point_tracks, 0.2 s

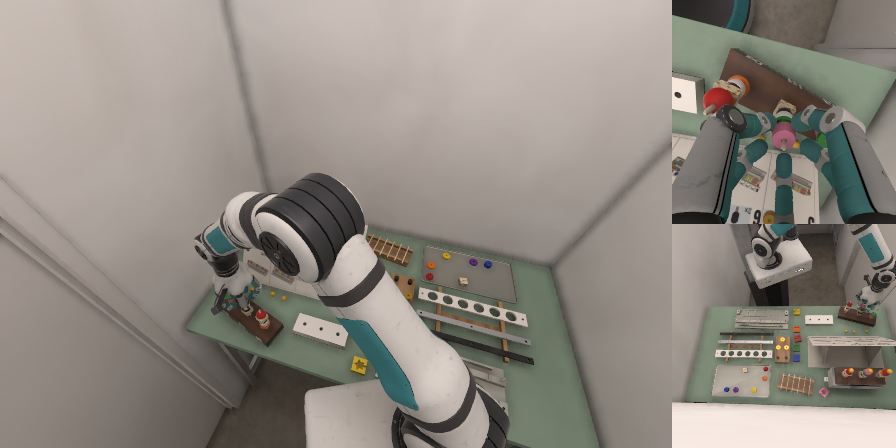R -279 218 813, 0 70 72, -52 -61 59, 36, tips 0 -26 147, 25 -8 146, 15 21 147, -16 22 147, -25 -8 146. Base. Camera 877, 0 -70 -72
0: (229.8, 273.9, 0.727)
1: (243.8, 304.2, 0.797)
2: (237.7, 289.5, 0.830)
3: (0.000, -0.026, 0.147)
4: (0.025, -0.008, 0.146)
5: (0.015, 0.021, 0.147)
6: (-0.016, 0.022, 0.147)
7: (-0.025, -0.008, 0.146)
base: (0.000, 0.000, 0.000)

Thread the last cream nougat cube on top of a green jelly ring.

0: (227.5, 269.4, 0.712)
1: (242.0, 300.7, 0.782)
2: (235.9, 285.9, 0.815)
3: (0.000, -0.027, 0.146)
4: (0.024, -0.008, 0.147)
6: (-0.015, 0.021, 0.147)
